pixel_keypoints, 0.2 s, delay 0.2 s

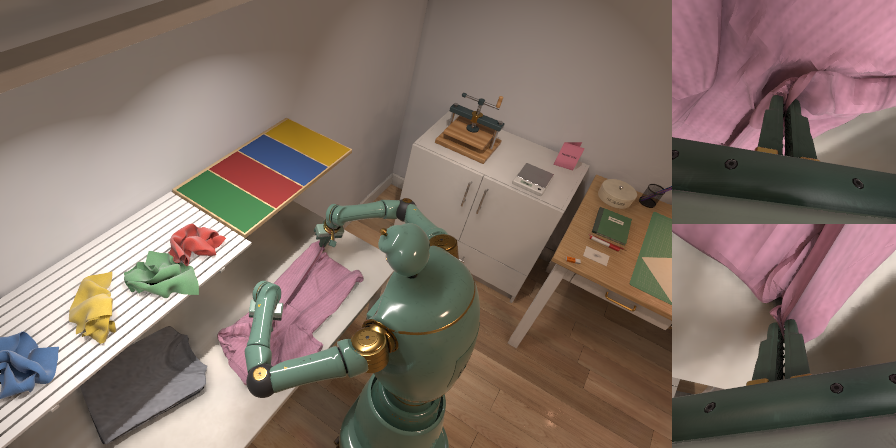R -55 83 1997, -29 57 77, -92 6 -39, 4. L -251 351 1693, -14 60 79, -99 -13 -8, 4. Base. Camera 2302, 8 -71 -70

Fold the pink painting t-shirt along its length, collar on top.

R494502493487525493484525495 L436619499426637499430637500 B500500500
